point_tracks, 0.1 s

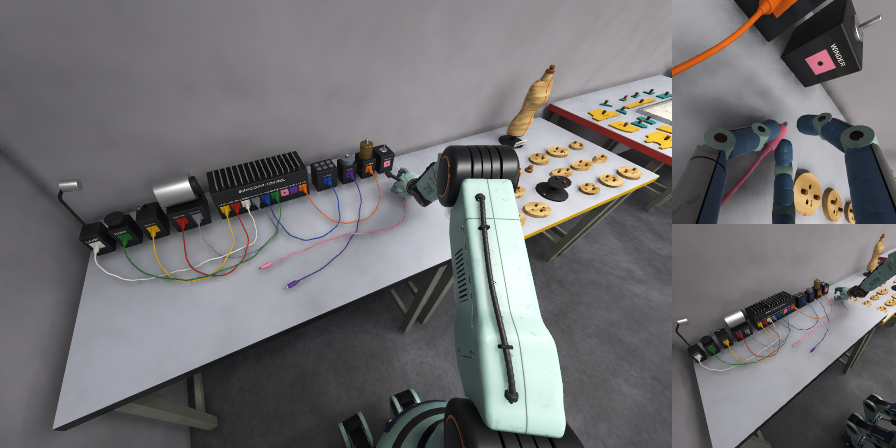R 248 -163 1017, -9 -26 96, 83 -56 -7, 17, tips 0 -13 146, 20 11 147, -12 7 146. Base. Camera 681, 0 -67 -75
0: (410.2, 184.8, 0.901)
1: (394.7, 183.9, 1.018)
2: (402.8, 178.5, 1.015)
3: (0.000, -0.013, 0.146)
4: (0.020, 0.011, 0.147)
5: (-0.012, 0.007, 0.146)
base: (0.000, 0.000, 0.000)

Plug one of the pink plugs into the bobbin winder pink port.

0: (413.4, 187.7, 0.891)
1: (396.0, 186.5, 1.006)
2: (403.0, 181.2, 1.005)
3: (0.000, -0.011, 0.145)
5: (-0.010, 0.003, 0.145)
